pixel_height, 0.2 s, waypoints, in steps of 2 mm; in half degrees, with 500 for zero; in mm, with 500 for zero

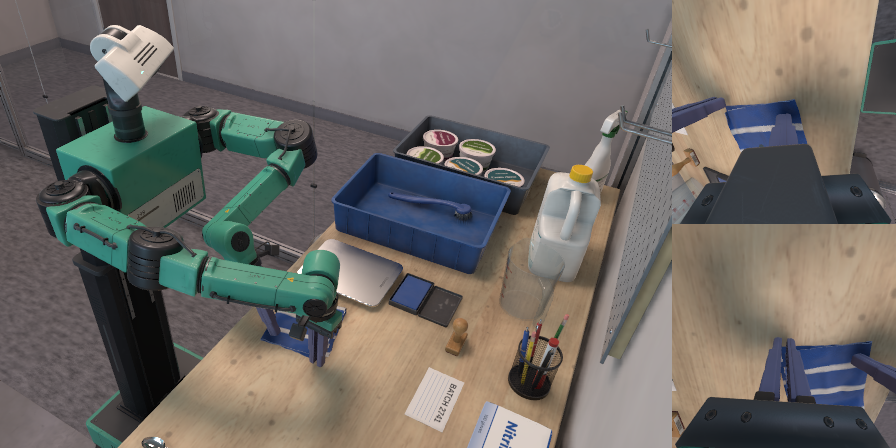R -15 882 719, -2 100 -2, -85 -1 53, 6. L -111 889 802, 34 92 -19, -80 39 45, 0. Camera 1807, 2 60 80, 100 -3 0

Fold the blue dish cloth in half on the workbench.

R311362466514500492528 L273329458500500500500
